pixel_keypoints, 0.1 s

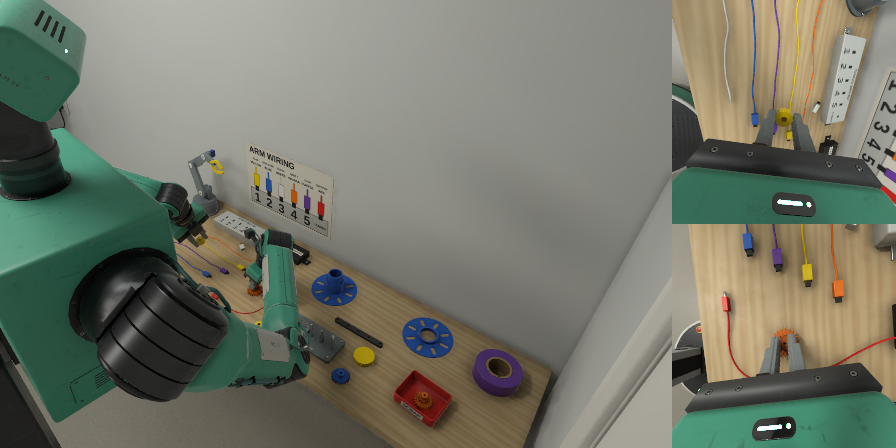R -239 175 1336, -40 59 70, 53 -48 70, 12. L -414 46 1370, 11 53 84, 66 -67 34, 25. Base. Camera 970, 5 -81 -59

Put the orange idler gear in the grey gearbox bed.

R431549489417584493422578486 L348489500367516498360527501 B500500500
